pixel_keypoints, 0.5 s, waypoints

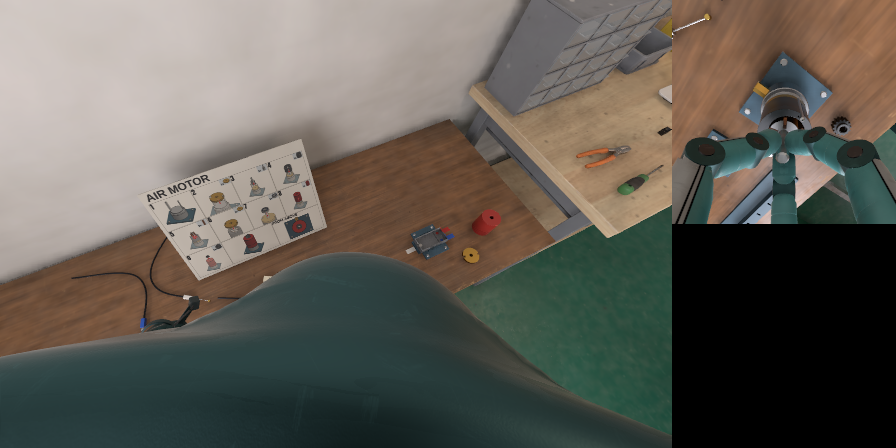R -338 290 666, 0 44 90, 54 75 -37, 5, tips 0 -11 151, 9 5 151, -9 5 152. Base. Camera 840, 0 -44 -90

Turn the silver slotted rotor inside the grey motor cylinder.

R329678499355676497357688500t500507497i488493493m512492493 B501500500
